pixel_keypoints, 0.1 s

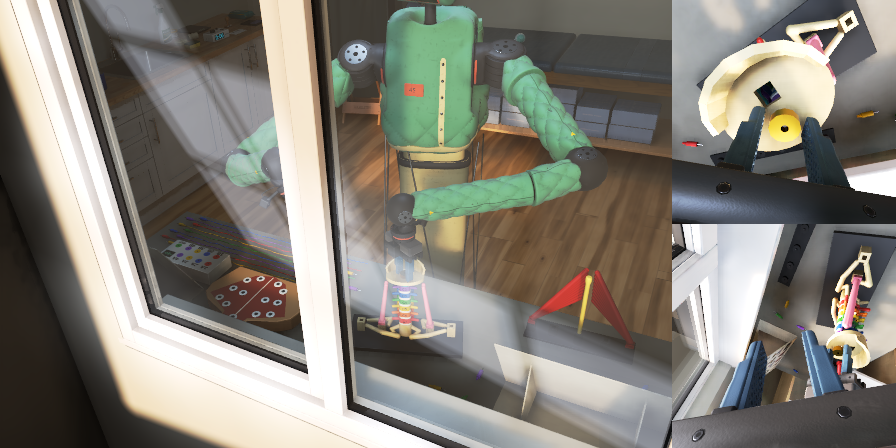R -57 26 1669, 45 88 14, 1 -17 99, 34. L 193 138 1781, 8 85 52, 54 41 -74, 35. Base. Camera 2097, -7 -85 -53

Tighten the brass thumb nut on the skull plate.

R457453500 L566519500577576503557568497 B500500500
